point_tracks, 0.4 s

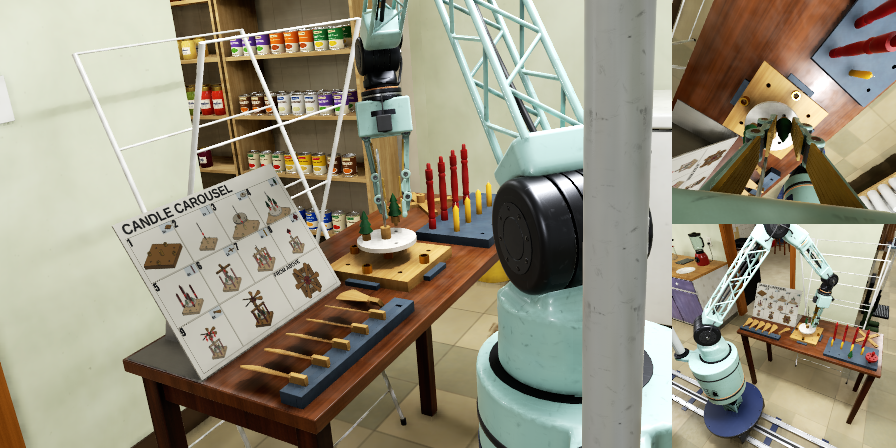R 131 -38 1516, 12 99 11, 99 -11 -10, 29. Base. Camera 579, -11 -94 -31
0: (387.2, 153.0, 1.503)
1: (382.3, 207.5, 1.519)
2: (404.0, 205.0, 1.514)
base: (0.000, 0.000, 0.000)

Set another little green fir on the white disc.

0: (387.6, 154.8, 1.504)
1: (388.4, 208.6, 1.518)
2: (397.6, 207.6, 1.516)
